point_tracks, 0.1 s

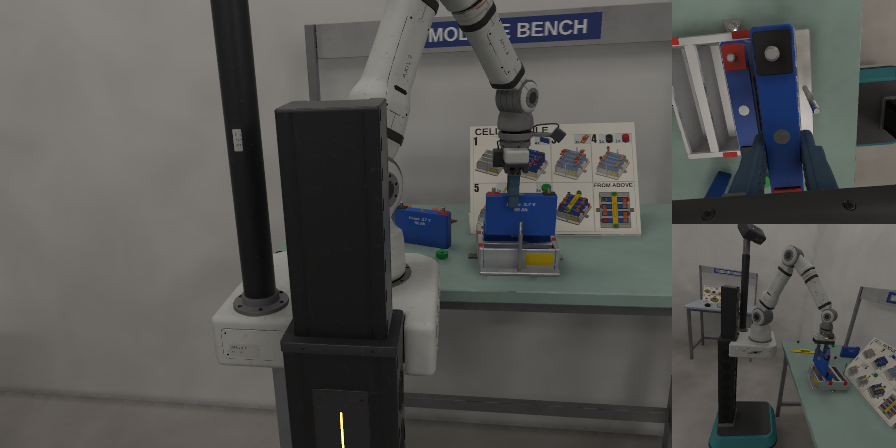R 388 -52 1288, 5 95 31, -19 32 -93, 27. Base. Camera 532, -6 -95 -31
0: (513.8, 145.0, 1.250)
1: (510.5, 196.2, 1.310)
2: (512.5, 202.1, 1.266)
base: (0.000, 0.000, 0.000)

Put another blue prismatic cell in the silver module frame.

0: (513.3, 151.1, 1.255)
1: (510.8, 203.5, 1.302)
2: (511.7, 206.2, 1.283)
